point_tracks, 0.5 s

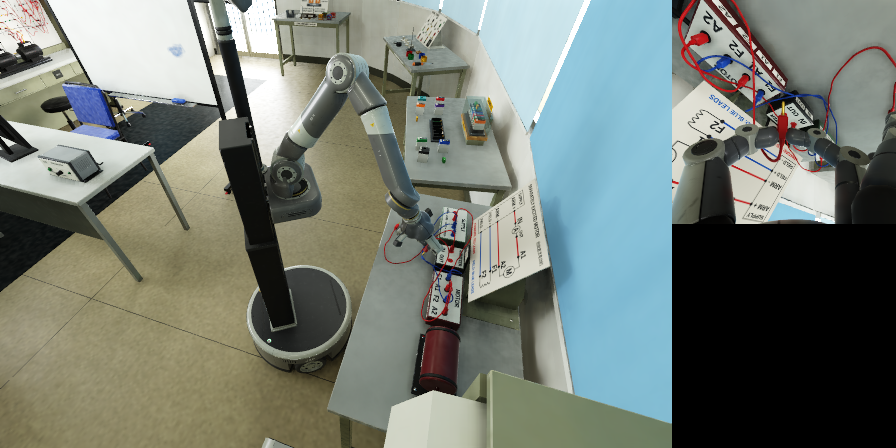R 329 79 1146, 47 58 67, -49 -46 74, 7, tips 0 -19 157, 30 126 155, 0 12 160, -30 125 156. Base. Camera 1062, -3 -71 -70
0: (416.9, 226.1, 1.066)
1: (429.7, 247.1, 1.136)
2: (424.3, 243.2, 1.157)
3: (0.000, -0.019, 0.157)
4: (0.030, 0.126, 0.155)
5: (0.000, 0.012, 0.160)
6: (-0.030, 0.125, 0.156)
base: (0.000, 0.000, 0.000)

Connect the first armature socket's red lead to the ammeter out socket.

0: (419.1, 226.7, 1.093)
1: (437.8, 243.4, 1.155)
2: (435.0, 239.9, 1.170)
3: (0.000, -0.013, 0.154)
5: (0.000, 0.004, 0.155)
6: (-0.030, 0.126, 0.156)
